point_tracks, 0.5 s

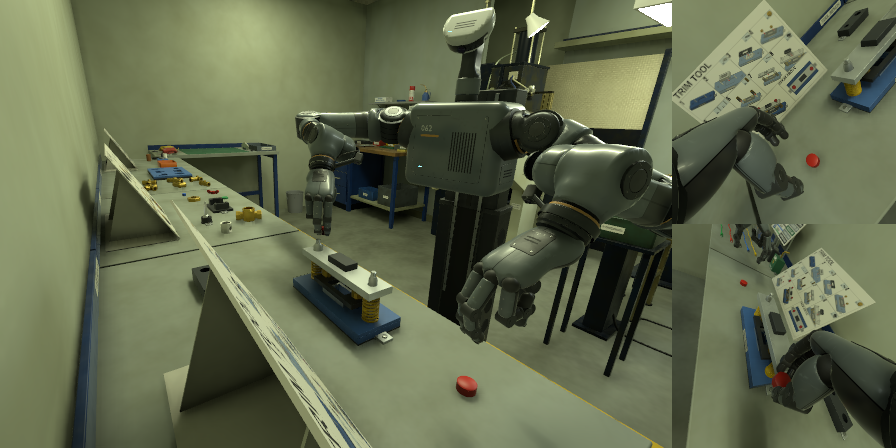R -27 7 782, -2 95 30, -11 30 -95, 20, tips 17 29 123, 25 66 124, 6 66 124, -13 42 57. L 214 130 437, -1 95 31, 95 -9 30, 63, tips 17 -7 124, 27 -86 125, 6 -86 125, -13 -40 66. Base. Camera 1232, 2 -95 -31
0: (324.4, 175.8, 0.746)
1: (325.0, 223.4, 0.801)
2: (322.7, 228.5, 0.763)
3: (0.017, 0.029, 0.123)
4: (0.025, 0.066, 0.124)
5: (0.006, 0.066, 0.124)
6: (-0.013, 0.042, 0.057)
10: (512.2, 236.0, 0.399)
11: (519.8, 315.1, 0.449)
12: (470.2, 326.1, 0.424)
13: (0.017, -0.007, 0.124)
14: (0.027, -0.086, 0.125)
15: (0.006, -0.086, 0.125)
16: (-0.013, -0.040, 0.066)
base: (0.000, 0.000, 0.000)

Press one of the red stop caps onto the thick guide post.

0: (321.5, 172.1, 0.684)
1: (323.4, 225.3, 0.731)
2: (318.0, 228.3, 0.709)
3: (0.018, 0.042, 0.119)
4: (0.024, 0.060, 0.123)
5: (0.006, 0.060, 0.122)
6: (-0.013, 0.041, 0.057)
10: (512.4, 236.2, 0.399)
11: (519.9, 315.3, 0.449)
12: (470.4, 326.2, 0.424)
13: (0.017, -0.006, 0.124)
14: (0.027, -0.087, 0.125)
